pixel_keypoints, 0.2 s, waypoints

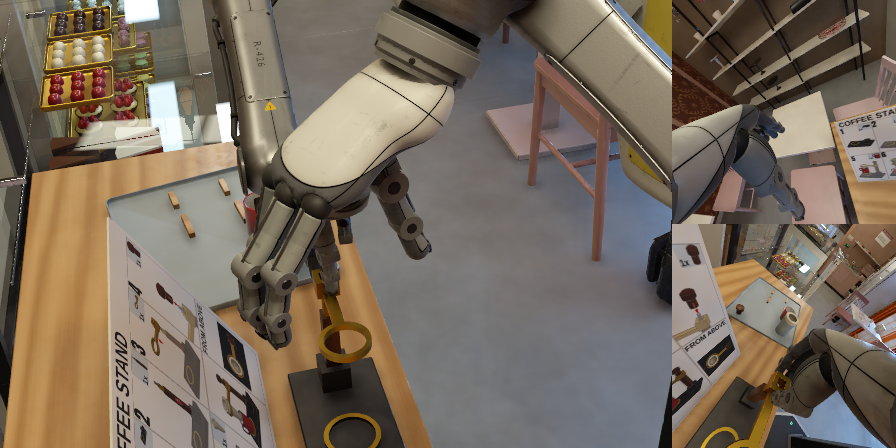R -12 60 1136, 9 86 50, -21 -47 85, 22, tips 15 29 134, 26 67 135, 7 67 135, -11 47 60. L 1 32 633, 7 81 58, 83 -37 42, 104, tips 9 10 133, 25 -112 135, 7 -113 135, -11 -113 131. Base. Camera 899, -7 -81 -58

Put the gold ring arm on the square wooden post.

R480455506492594512488576501t503540482i496481493m499479489r500500500 L487334501 B500500500
